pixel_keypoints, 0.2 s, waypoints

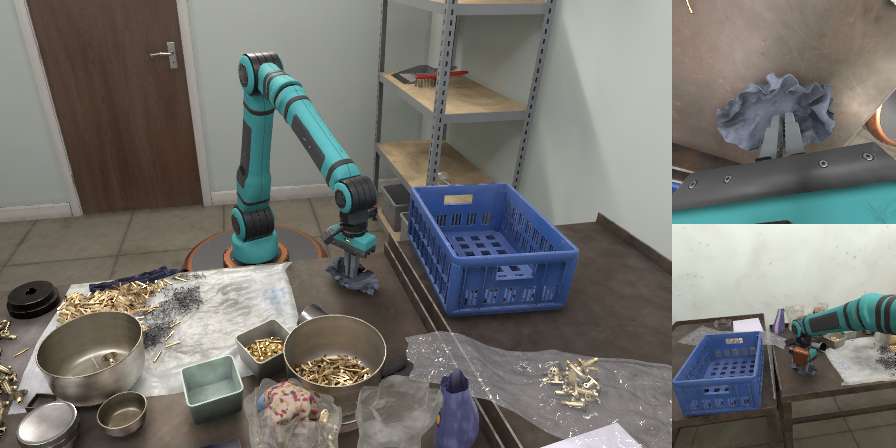R 40 124 1291, -3 87 49, -78 -33 54, 6. Camera 1511, 1 -88 -47

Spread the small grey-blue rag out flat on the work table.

R515520508519581506508574509
